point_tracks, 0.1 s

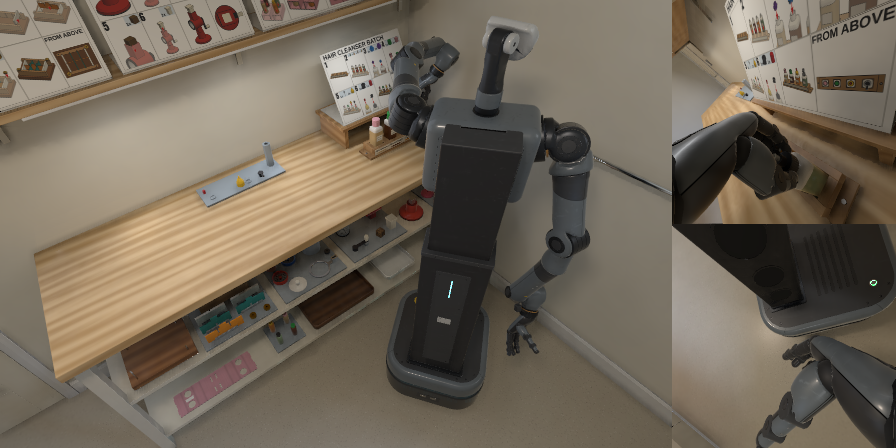R 694 472 1482, 14 94 -30, -36 33 87, 96, tips 17 -13 122, 29 106 123, 6 107 125, -18 107 121. L 366 -540 1760, 8 71 70, 99 -16 5, 24, tips 17 -26 123, 25 -67 124, 6 -66 124, -13 -40 64. Base. Camera 1896, -8 -71 -70
0: (513.0, 317.3, 1.518)
1: (534.3, 349.2, 1.432)
2: (510.3, 350.9, 1.533)
3: (0.017, -0.013, 0.122)
4: (0.029, 0.106, 0.123)
5: (0.006, 0.107, 0.125)
6: (-0.018, 0.107, 0.121)
10: (419.9, 74.2, 1.675)
11: (422.8, 99.8, 1.761)
12: (413.1, 101.2, 1.759)
13: (0.017, -0.026, 0.123)
14: (0.025, -0.067, 0.124)
15: (0.006, -0.066, 0.124)
16: (-0.013, -0.040, 0.064)
base: (0.000, 0.000, 0.000)

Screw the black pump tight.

10: (419.6, 74.2, 1.675)
11: (420.9, 100.7, 1.757)
12: (414.3, 100.5, 1.763)
13: (0.018, -0.043, 0.118)
14: (0.024, -0.057, 0.121)
15: (0.006, -0.058, 0.121)
16: (-0.013, -0.040, 0.061)
